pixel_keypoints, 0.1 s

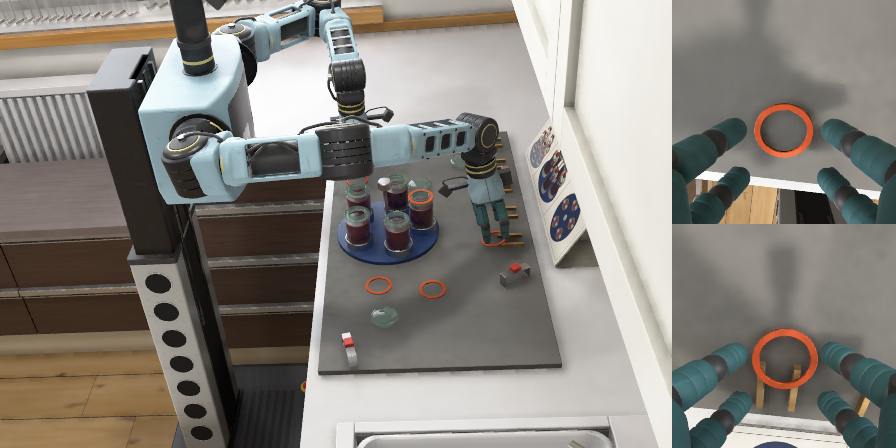R 316 5 1651, 25 80 55, -5 -55 83, 45, tips 19 -31 131, 19 31 131, -19 31 131, -19 -30 131. L 47 -140 1871, 9 80 59, 9 59 -80, 47, tips 18 32 132, 19 -31 131, -19 -31 131, -19 31 131. Base. Camera 1064, -9 -80 -59

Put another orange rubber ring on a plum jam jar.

R641433505656521502651492505t500500500i500500500m500500500r500500500 L515339500i500500500m500500501r500500501 B500500500
